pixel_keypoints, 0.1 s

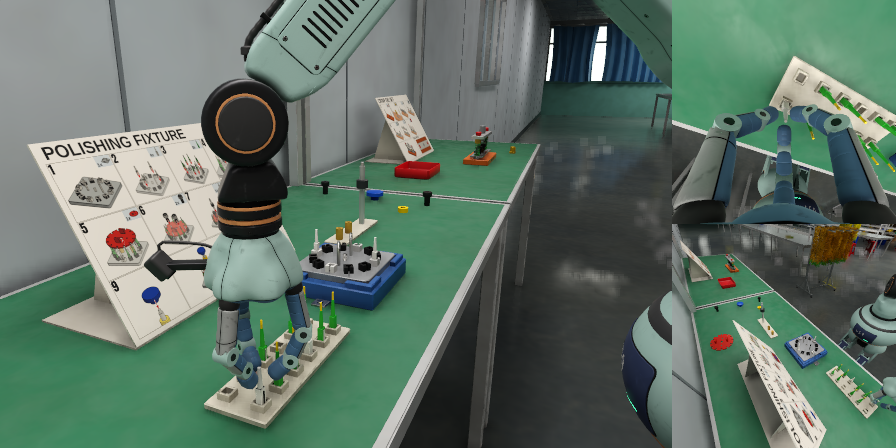R -80 149 511, 1 96 29, 47 -26 85, 17, tips 0 -16 146, 14 8 147, -14 8 146. Base. Camera 347, 0 -96 -29

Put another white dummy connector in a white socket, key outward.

R415555503410731499433701507t500500500i500500500m499500500
